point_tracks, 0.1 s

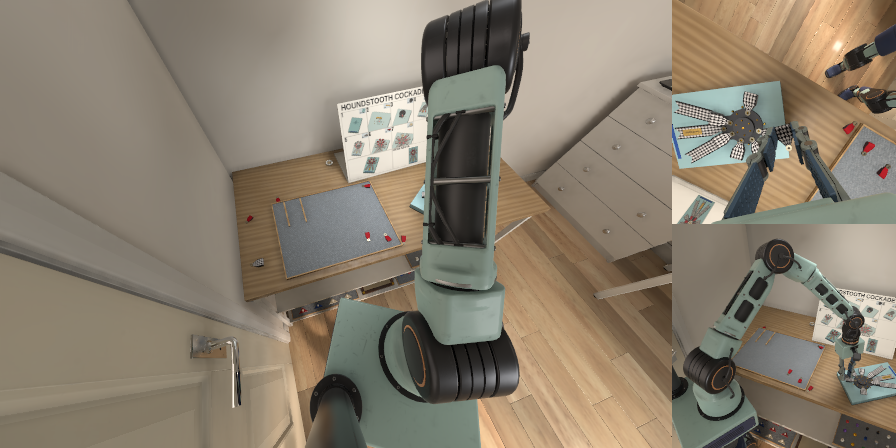R 356 -78 787, 8 55 83, -46 76 -45, 25. Base. Camera 731, 0 -52 -86
0: (447.7, 176.2, 0.687)
1: (437.9, 196.3, 0.798)
2: (434.5, 205.5, 0.777)
base: (0.000, 0.000, 0.000)

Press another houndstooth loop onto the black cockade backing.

0: (463.6, 171.0, 0.702)
1: (450.8, 193.1, 0.808)
2: (450.3, 197.3, 0.798)
